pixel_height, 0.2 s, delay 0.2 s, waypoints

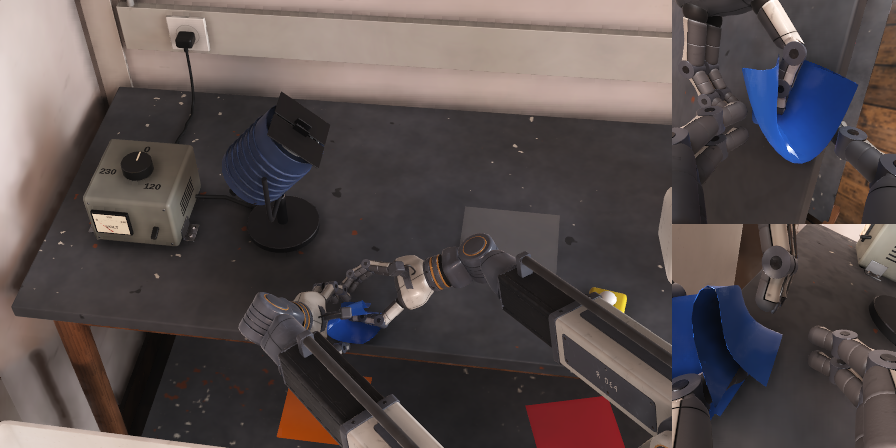R -49 1431 1165, -90 43 2, -14 -34 93, 40, tips 0 -29 145, 12 28 146, -12 28 146. L -72 1415 1108, 43 72 54, 6 57 -82, 65, tips 0 43 146, 12 -38 146, -12 -38 147. Camera 1453, -4 73 69, 100 6 0

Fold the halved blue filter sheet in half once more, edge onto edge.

R354300020500500500502t500498501i500500500m500500500 L340319039499500500491t500494500i500503500m500503500
